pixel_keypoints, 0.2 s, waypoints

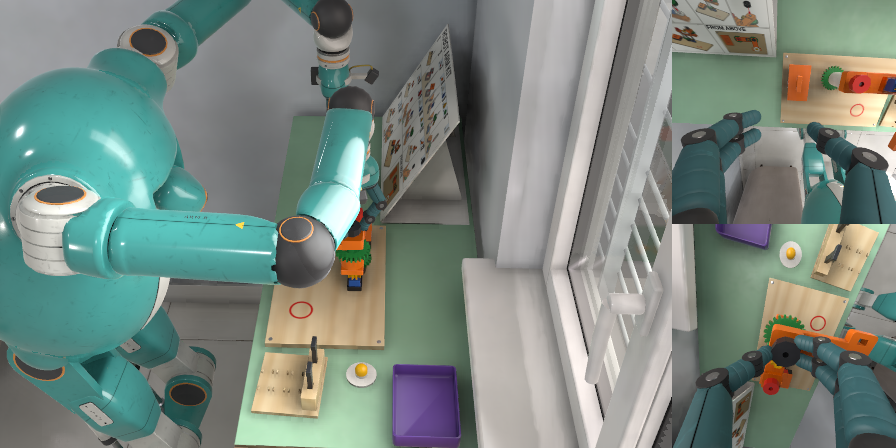R 29 2 1370, 3 76 65, -97 17 -16, 21, tips 0 -19 145, 12 19 145, -12 19 146. L -1 -184 1538, 2 76 65, -6 65 -76, 50, tips 0 34 145, 12 -33 146, -12 -33 146. Base. Camera 1114, -3 -76 -65

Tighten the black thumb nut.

R514417499522502494508498503t500528487i500479492m500479492 L497276500497375498499342501t500501500m500500500 B500500500
